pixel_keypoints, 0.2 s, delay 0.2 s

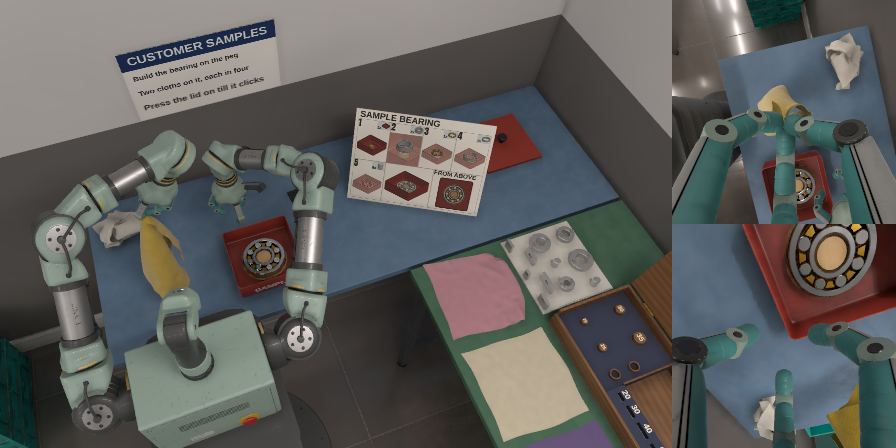R -291 -38 1670, 0 54 84, -51 72 -46, 50, tips 0 -33 147, 28 16 146, -29 17 147. L -457 -30 1399, -48 51 72, -54 -81 22, 0, tips 0 8 143, 9 -4 144, -6 -2 143. Base. Camera 1560, 1 -54 -84

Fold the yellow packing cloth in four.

R392442500404468499391491501t500501500i499500500m500500500 L321440503306475503311489502t500489493i481509487m518508487 B500500500
